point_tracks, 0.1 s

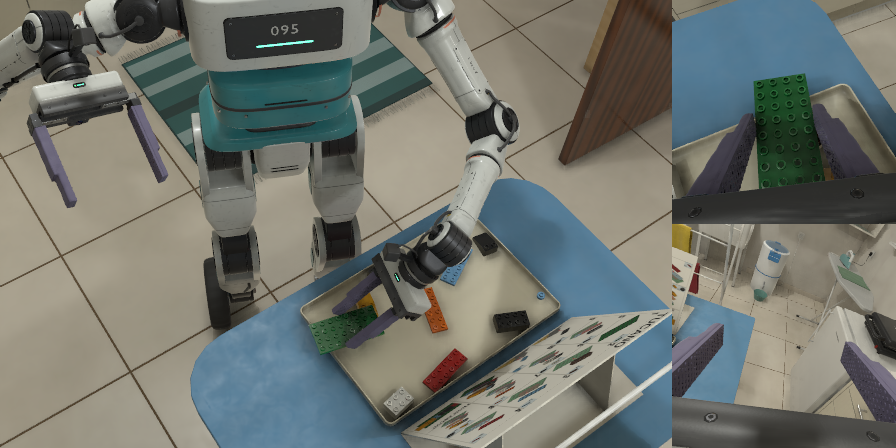R -315 -57 1216, 43 89 -17, -79 28 -54, 128. L 21 188 1573, -67 59 44, -35 -78 52, 62. Base. Camera 1462, 3 -57 -82
0: (83.5, 111.0, 1.237)
1: (162.0, 170.7, 1.256)
2: (65.3, 196.9, 1.176)
10: (391.9, 288.4, 1.520)
11: (338.7, 306.3, 1.594)
12: (354.4, 343.7, 1.551)
base: (0.000, 0.000, 0.000)

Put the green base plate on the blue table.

0: (83.4, 111.1, 1.237)
1: (162.0, 170.6, 1.256)
2: (65.3, 197.0, 1.176)
10: (365.7, 299.6, 1.506)
11: (314.3, 316.9, 1.581)
12: (325.6, 351.0, 1.542)
